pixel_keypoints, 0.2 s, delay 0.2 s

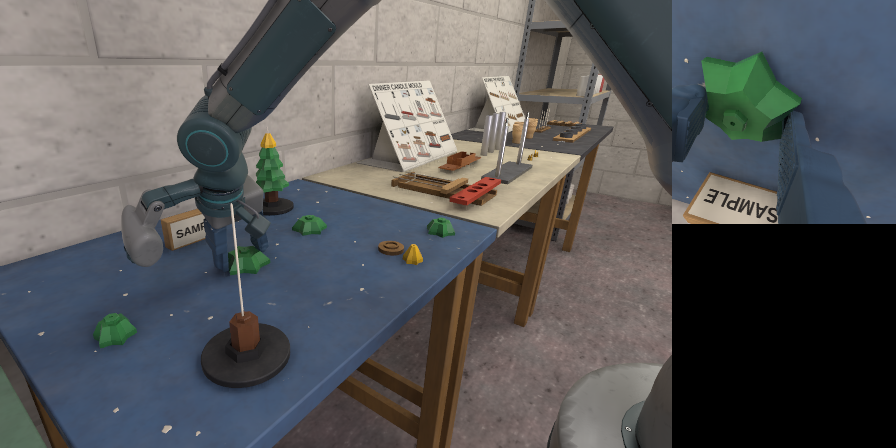R -187 60 651, -16 70 70, -76 36 -54, 58. Camera 1125, 1 -92 -38

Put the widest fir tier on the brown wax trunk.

R384470496407536495368562499
